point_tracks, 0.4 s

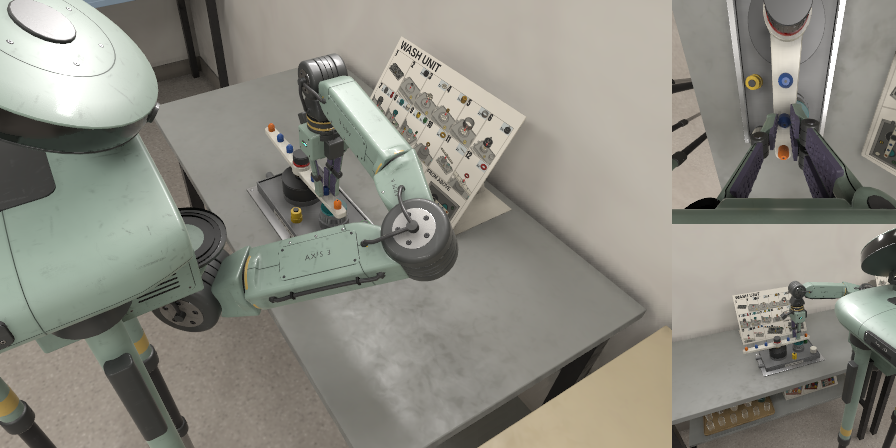R -22 -79 1083, 0 72 69, 86 -36 37, 16. Base. Camera 824, 0 -72 -69
0: (323.2, 136.1, 1.000)
1: (316.8, 187.7, 1.077)
2: (331.8, 182.0, 1.090)
base: (0.000, 0.000, 0.000)

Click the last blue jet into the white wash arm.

0: (323.2, 134.4, 0.997)
1: (315.0, 186.8, 1.072)
2: (333.5, 179.8, 1.088)
